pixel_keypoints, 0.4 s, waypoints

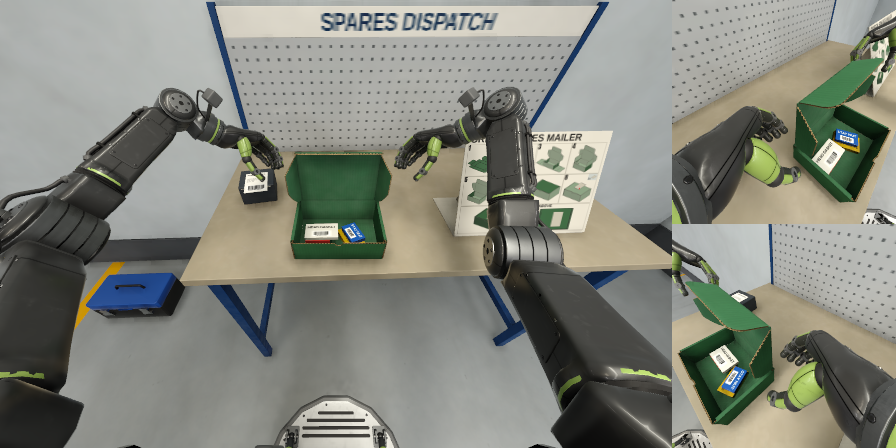R 191 -145 593, -47 78 41, -46 -61 64, 57, tips 15 11 124, 21 83 125, 4 83 125, -13 83 122, -28 86 109. L -175 -144 593, 48 78 41, -45 61 -65, 57, tips 15 -11 125, 21 -83 125, 4 -83 125, -13 -83 122, -28 -86 109. Base. Head 0 45. Camera 529, 0 -70 -71

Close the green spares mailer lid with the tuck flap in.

R579338525560411530544395518t500507500i500495500m500495500r500495500l500496500 L425339525445412529459395519t501494500i500504500m500503500r500504500l500504500 B500500500
